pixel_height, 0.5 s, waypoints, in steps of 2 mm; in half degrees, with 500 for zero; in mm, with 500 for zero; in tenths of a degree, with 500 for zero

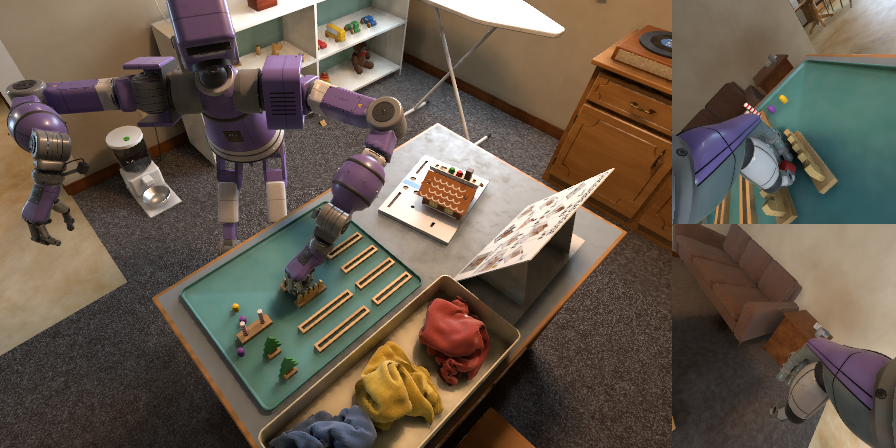R -694 814 675, 0 100 0, -41 0 -91, 34, tips 15 22 125, 24 71 126, 6 71 125, -10 40 66. L -95 972 618, 4 99 -11, 82 3 57, 11, tips 15 -35 124, 24 -61 125, 6 -60 125, -10 -40 62. Base. Camera 1816, 0 76 65, 100 1 0

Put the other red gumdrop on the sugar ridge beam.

R061232501500500500501t500500500i500500500m500500500r500500499 L302282429500500500489t501493498i499504499m500504498r500499496 B500500500
